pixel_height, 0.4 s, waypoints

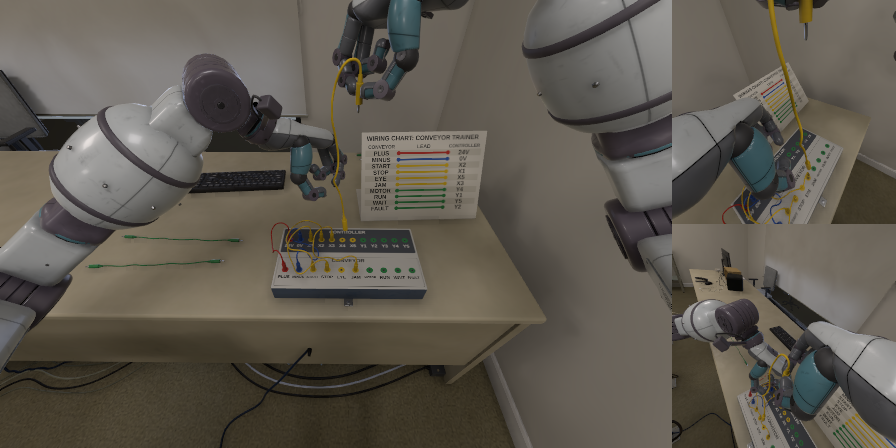R 33 125 388, -29 94 -19, -64 -4 76, 0, tips 24 43 133, 27 68 135, 9 56 79. L -14 311 405, 31 92 -22, -58 0 -82, 12, tips 24 -35 134, 26 -81 135, 8 -54 92. Base. Head 0 45. Camera 628, 0 71 71, 100 0 0

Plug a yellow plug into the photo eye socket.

R357096503t502511495i502488494m500500500 L325215251501500501499t500500500i500501500m500500500 B501500500
